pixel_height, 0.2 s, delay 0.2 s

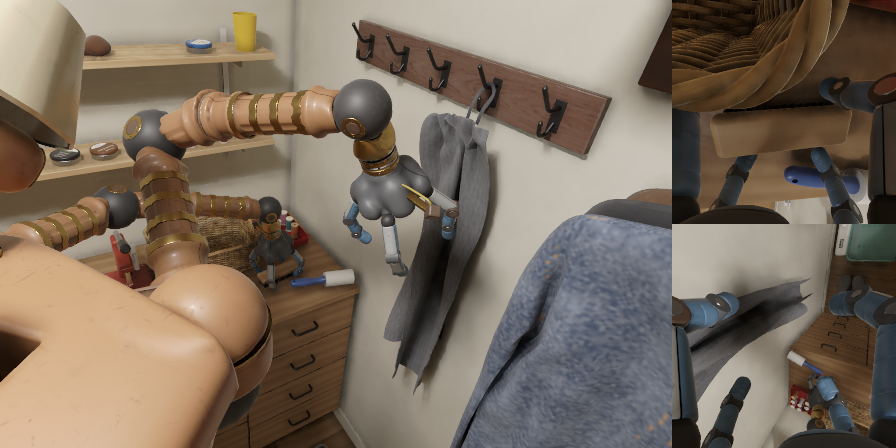R 166 440 652, 40 88 25, -91 33 26, 131, tips 0 -76 179, 75 0 179, 0 75 179, -76 0 178. L -119 971 1151, 10 98 16, 9 -17 98, 107, tips 0 63 179, 63 0 179, 0 -63 179, -63 0 179. Camera 1002, 5 55 83, 100 -9 0

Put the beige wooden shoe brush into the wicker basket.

R404233562500500500501t500500500i500500500m500501500r500500500 L277271029500500500473t500485500i485500500m500515500r515500500
